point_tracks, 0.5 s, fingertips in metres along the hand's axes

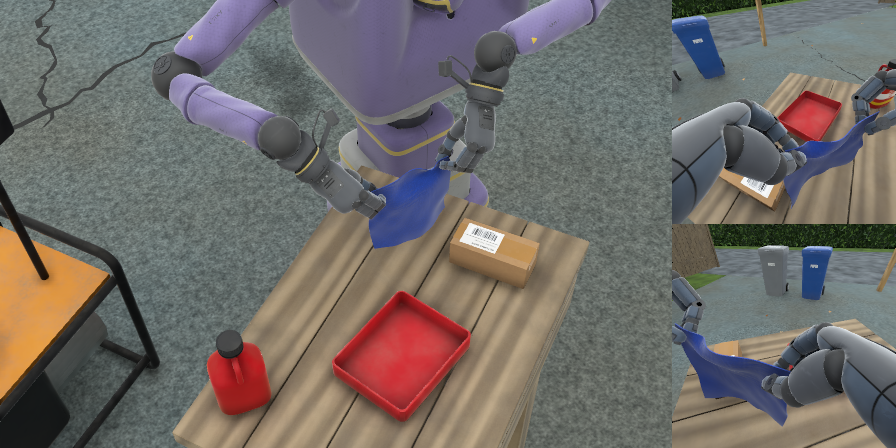R 65 -43 1501, 58 24 78, 46 69 -56, 0, tips 27 32 106, 26 47 105, 7 47 105. L 197 -108 1512, -50 61 62, -29 -79 54, 0, tips 27 -32 105, 26 -46 105, 7 -46 105. Camera 2112, -6 -65 -75
0: (332.3, 178.9, 1.408)
1: (369.8, 194.5, 1.507)
2: (375.4, 202.3, 1.496)
3 thumb: (0.027, 0.032, 0.106)
4 index: (0.026, 0.047, 0.105)
5 middle: (0.007, 0.047, 0.105)
10: (489.3, 114.1, 1.438)
11: (445.6, 156.7, 1.518)
12: (449.7, 165.3, 1.507)
13 thumb: (0.027, -0.032, 0.105)
14 index: (0.026, -0.046, 0.105)
15 middle: (0.007, -0.046, 0.105)

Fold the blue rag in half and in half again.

0: (336.3, 190.2, 1.396)
1: (361.5, 209.7, 1.504)
2: (367.6, 217.7, 1.494)
3 thumb: (0.027, 0.038, 0.103)
4 index: (0.026, 0.041, 0.102)
5 middle: (0.007, 0.041, 0.102)
10: (485.9, 141.4, 1.471)
11: (436.6, 179.1, 1.543)
12: (440.4, 187.8, 1.532)
13 thumb: (0.027, -0.037, 0.103)
14 index: (0.026, -0.042, 0.103)
15 middle: (0.007, -0.042, 0.102)
